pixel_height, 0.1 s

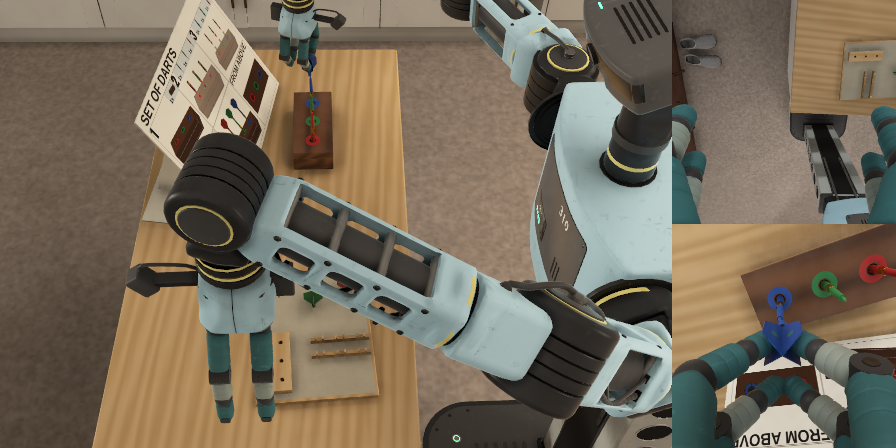R -81 1029 1258, -2 100 3, -28 2 -96, 4, tips 19 -11 131, 19 9 131, -19 6 130, -19 -7 131. L -90 669 396, 0 100 0, -3 0 100, 112, tips 19 66 131, 19 -66 131, -19 -66 131, -19 66 131. Base. Camera 1194, -1 78 63, 100 1 0

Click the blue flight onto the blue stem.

R300059163500500500496t500504499i503494498m500498499r500503499 L248344526500500500500 B500500500
